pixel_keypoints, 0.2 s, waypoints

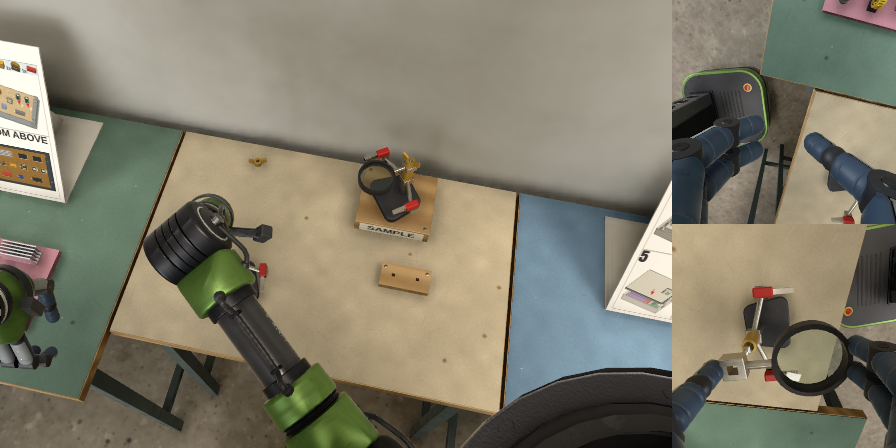R -173 59 891, -2 45 90, 2 90 -44, 97, tips 0 -57 146, 12 57 147, -12 57 147. L -394 148 788, -1 45 89, 7 -89 45, 32, tips 0 25 146, 12 -24 147, -12 -24 147. Base. Camera 995, 2 -44 -90

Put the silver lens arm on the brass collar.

R372508515388514509383604517t500512501i500490501m500490501 L167617500216631501205690499t500500500i500500500m500500500 B500500500
